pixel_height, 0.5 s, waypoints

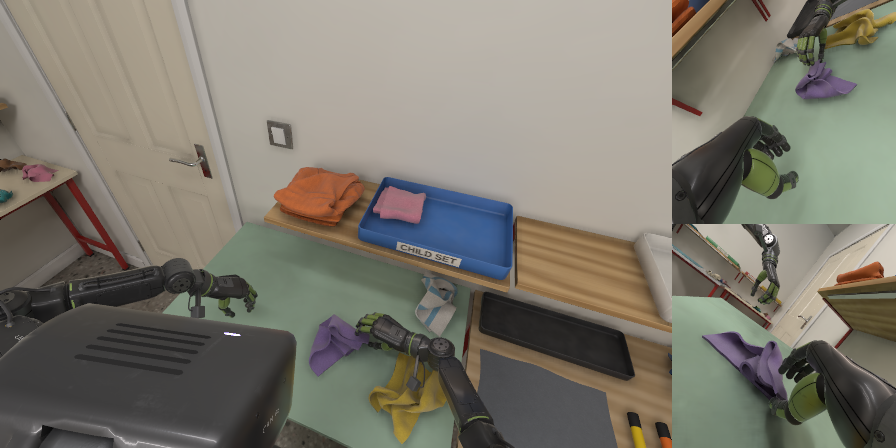R 87 883 488, -52 79 33, -67 -61 42, 36, tips 15 21 124, 21 72 125, 4 73 125, -12 73 122, -28 75 109. L -267 791 520, -1 100 1, -89 0 -46, 31, tips 15 -24 124, 21 -69 125, 4 -70 125, -13 -70 122, -27 -72 109. Base. Camera 923, 0 67 75, 100 0 0

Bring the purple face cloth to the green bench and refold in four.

R363335041501500500501t501500500i500500500l500500500 L239309133500500500499t500500500i500500500m500500500r500500499l500500500 B500500500
